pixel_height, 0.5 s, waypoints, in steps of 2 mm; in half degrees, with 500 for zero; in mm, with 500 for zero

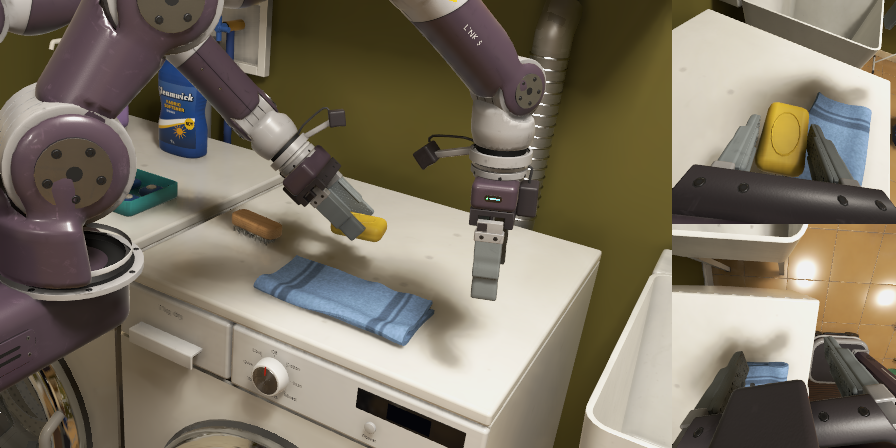R 220 406 815, 7 100 -4, -29 -1 -96, 94. L 73 457 1051, 76 62 -18, -24 1 -97, 56. Camera 1400, 3 41 91, 100 -9 0

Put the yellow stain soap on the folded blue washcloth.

R488269497500500500501 L377262463500536499490
